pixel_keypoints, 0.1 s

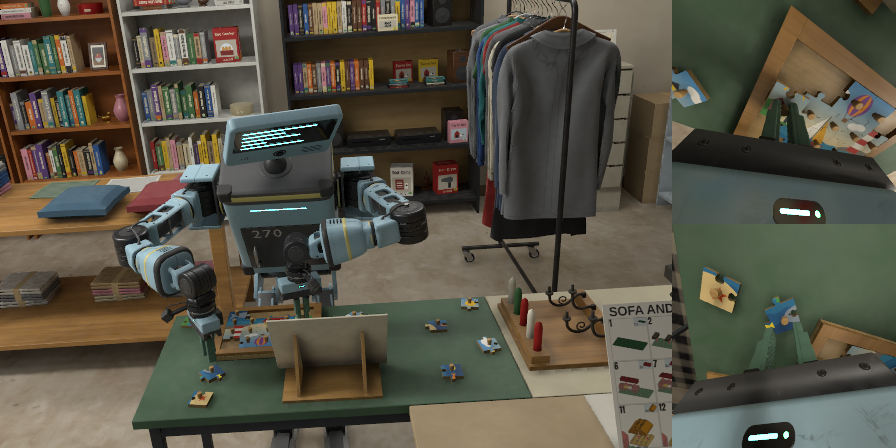R -322 330 1624, 6 92 38, -52 -30 80, 26. L -92 257 1772, 6 93 37, -95 16 -26, 11. Base. Camera 962, -6 -92 -38

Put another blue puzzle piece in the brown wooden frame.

R368642505 L463584503463642503470641502 B500500500
